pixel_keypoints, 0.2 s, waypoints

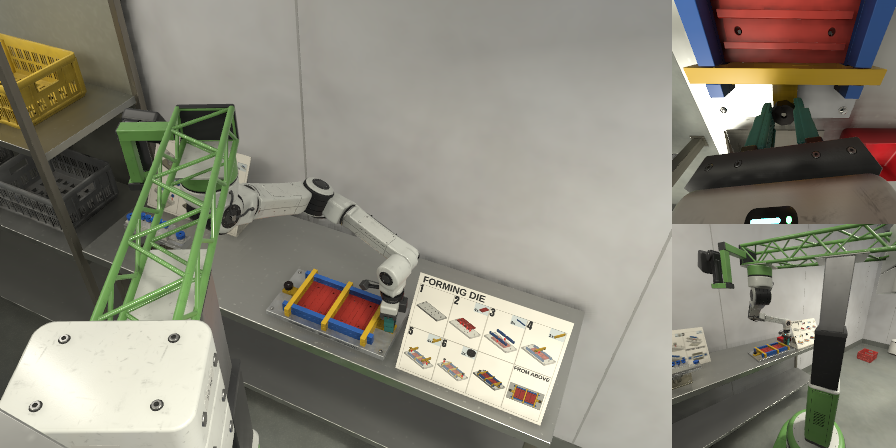R 166 304 1831, 2 76 65, 27 -63 73, 29. Base. Camera 1475, -1 -76 -65

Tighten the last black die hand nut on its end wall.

R554607500552651506553643494
